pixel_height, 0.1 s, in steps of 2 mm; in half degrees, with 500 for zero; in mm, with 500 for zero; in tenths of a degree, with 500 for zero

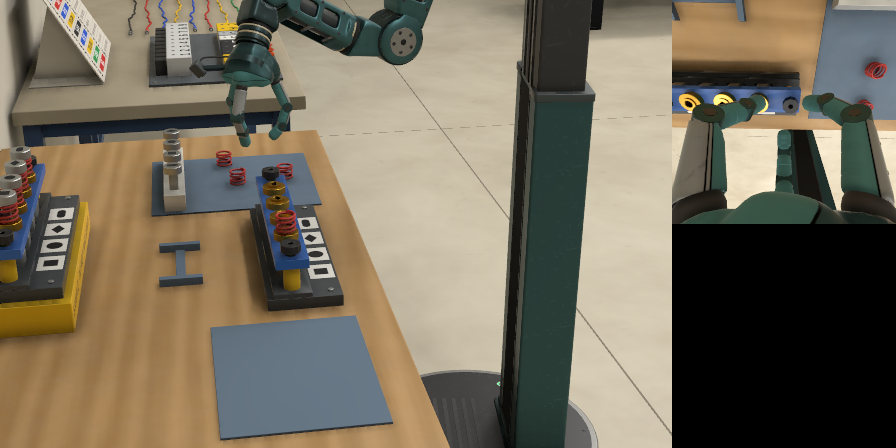R -152 609 1806, 0 100 -1, 35 1 94, 51, tips 0 -34 152, 29 17 152, -29 17 152. Base. Camera 1627, -1 40 92, 100 1 0

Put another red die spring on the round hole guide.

R245120509501500500499t500500500i500500500m500500500 B500500500
